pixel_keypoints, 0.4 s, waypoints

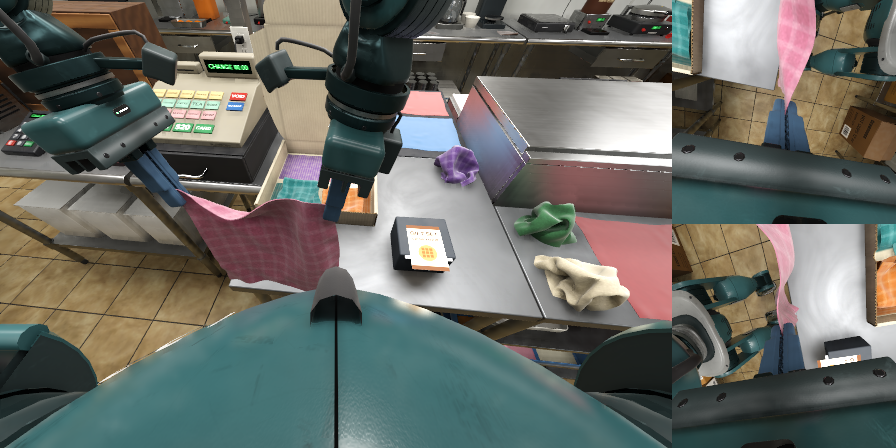R -4 -20 291, -21 65 73, 10 -73 68, 2. L -218 -39 305, 20 69 70, -10 72 -69, 2. Base. Head 0 52. Camera 496, 0 -62 -79

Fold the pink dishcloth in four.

R517395470491528481493512472 L242369476327505485336491476 B500500500 E499499
